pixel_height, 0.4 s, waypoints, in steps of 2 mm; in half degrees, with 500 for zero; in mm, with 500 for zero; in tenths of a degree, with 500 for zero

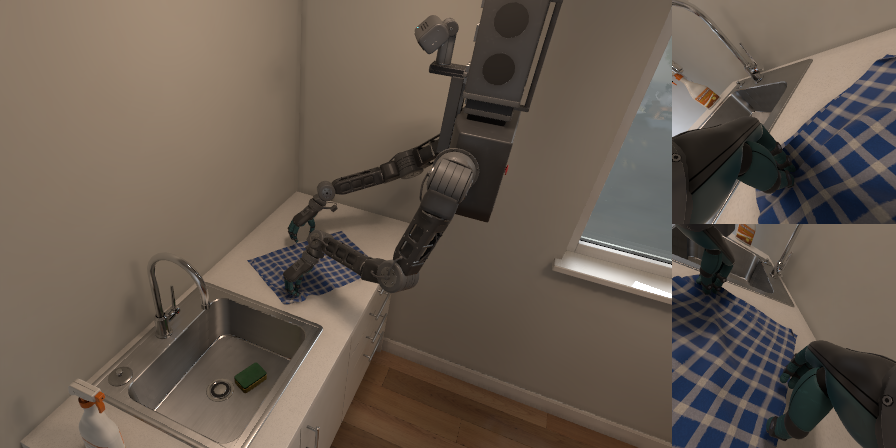R -68 1098 1539, 0 100 1, -88 1 -47, 50, tips 15 15 124, 21 79 125, 4 79 125, -13 79 122. L -83 1132 1249, 4 100 -3, 87 -2 50, 0, tips 15 -40 125, 23 -51 126, 3 -49 126, -12 -47 121. Base. Camera 2060, 4 55 83, 100 -6 0

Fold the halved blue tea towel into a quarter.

R302237481501501500501t500500500i500499500m500499500r500500500 L293289464500500500520t500515499i500484500m501484500r500481501
